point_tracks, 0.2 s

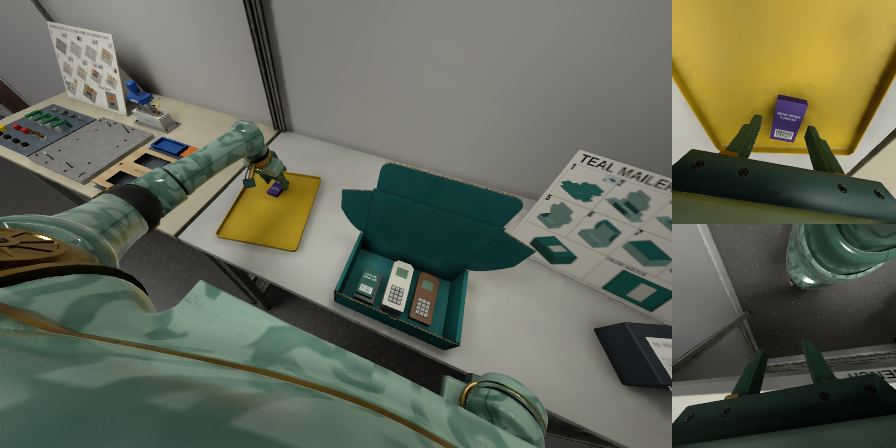R 253 361 470, 16 54 82, -90 -26 35, 50. L -197 -135 759, 12 37 92, -89 -37 26, 61. Base. Head 24 55. Camera 1444, 0 -57 -82
0: (479.5, 406.3, 0.371)
1: (477.6, 408.9, 0.458)
2: (440.5, 390.8, 0.482)
10: (260.5, 159.3, 0.649)
11: (265.6, 178.2, 0.770)
12: (285.7, 186.0, 0.749)
base: (0.000, 0.000, 0.000)
head: (0.416, 0.962)

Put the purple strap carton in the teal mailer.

0: (479.6, 406.3, 0.371)
1: (477.6, 408.9, 0.458)
2: (440.6, 390.7, 0.482)
10: (261.4, 162.6, 0.658)
11: (266.3, 180.6, 0.779)
12: (286.3, 188.4, 0.758)
head: (0.414, 0.961)
